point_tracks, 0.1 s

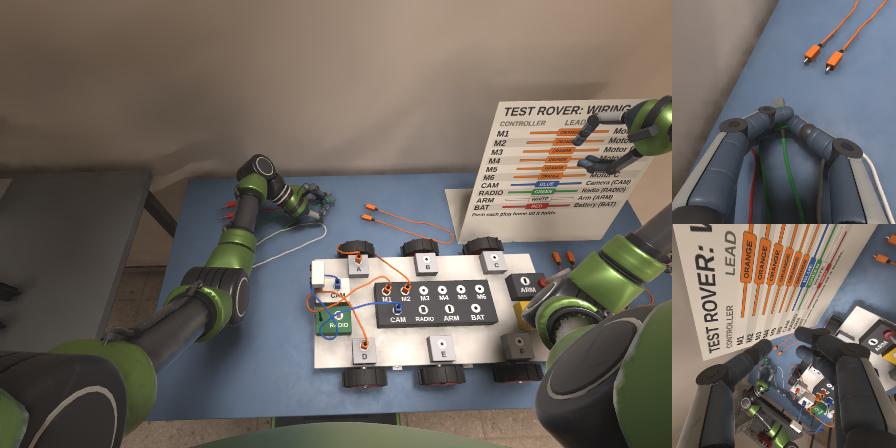R 489 -144 635, -24 11 96, 42 91 0, 24, tips 0 -22 145, 12 20 147, -12 20 146. L -34 -64 963, 66 -2 75, 26 94 -20, 1, tips 0 11 143, 12 1 142, -12 -15 147. Base. Head -1 60. Camera 1647, 0 -50 -87
0: (658.4, 124.8, 0.520)
1: (579.8, 139.2, 0.635)
2: (589.3, 159.8, 0.635)
3: (0.000, -0.022, 0.145)
4: (0.012, 0.020, 0.147)
5: (-0.012, 0.020, 0.146)
10: (293.2, 200.0, 0.873)
11: (324.6, 204.6, 0.961)
12: (322.8, 198.1, 0.966)
13: (0.000, 0.011, 0.143)
14: (0.012, 0.001, 0.142)
15: (-0.012, -0.015, 0.147)
base: (0.000, 0.000, 0.000)
head: (-0.026, 1.047)

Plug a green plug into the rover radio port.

0: (658.0, 124.7, 0.520)
1: (579.7, 139.2, 0.636)
2: (589.1, 159.7, 0.636)
3: (0.000, -0.021, 0.145)
10: (292.9, 197.5, 0.864)
11: (324.7, 202.2, 0.952)
12: (323.0, 195.9, 0.956)
13: (0.000, 0.004, 0.141)
14: (0.012, 0.001, 0.143)
15: (-0.012, -0.001, 0.141)
